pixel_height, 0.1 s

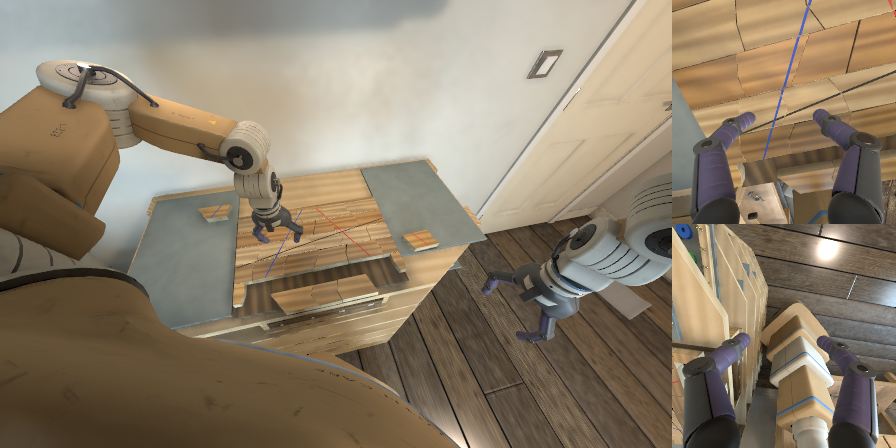R 351 478 153, -1 100 0, 33 0 -94, 79, tips 0 -48 146, 0 47 147. L -157 524 367, 0 99 11, 100 0 3, 68, tips 0 43 146, 0 -42 146. Base. Camera 605, 0 78 63, 100 0 0

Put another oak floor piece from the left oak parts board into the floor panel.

R503310127i500500500 L265230082498463500501 B500500500
